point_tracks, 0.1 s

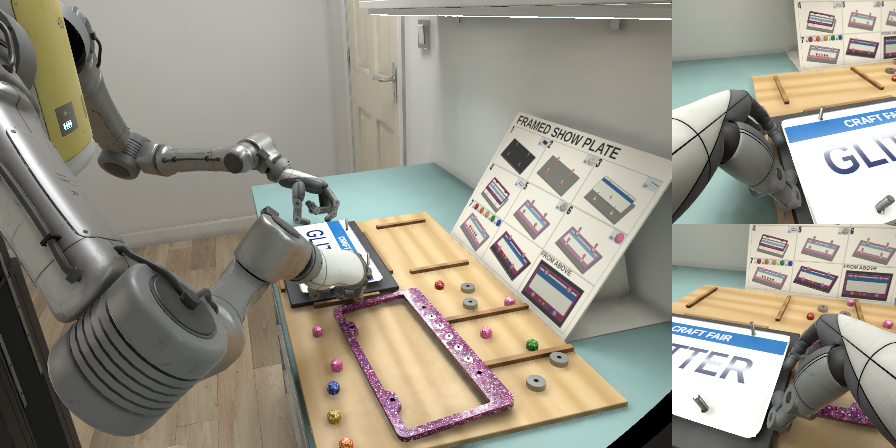R 5 117 928, -3 56 83, 98 -14 13, 16, tips 16 27 122, 18 73 123, 7 47 80, -11 43 72. L -42 -3 1221, 21 96 -18, -96 17 -20, 20, tips 15 -25 123, 17 -74 124, 7 -47 80, -11 -43 72. Base. Camera 500, -7 -92 -39
0: (340.4, 254.6, 0.829)
1: (327.6, 290.4, 0.926)
2: (347.7, 287.1, 0.931)
3: (0.016, 0.027, 0.122)
4: (0.018, 0.073, 0.123)
5: (0.007, 0.047, 0.080)
6: (-0.011, 0.043, 0.072)
10: (307.0, 173.6, 1.243)
11: (308.9, 223.4, 1.217)
12: (325.4, 220.5, 1.225)
13: (0.015, -0.025, 0.123)
14: (0.017, -0.074, 0.124)
15: (0.007, -0.047, 0.080)
16: (-0.011, -0.043, 0.072)
base: (0.000, 0.000, 0.000)

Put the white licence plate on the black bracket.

0: (340.2, 250.6, 0.821)
1: (326.9, 287.2, 0.918)
2: (348.1, 283.8, 0.923)
3: (0.016, 0.026, 0.123)
4: (0.018, 0.074, 0.124)
10: (306.3, 169.4, 1.243)
11: (308.6, 219.0, 1.218)
12: (324.5, 216.2, 1.226)
13: (0.015, -0.027, 0.122)
15: (0.006, -0.047, 0.081)
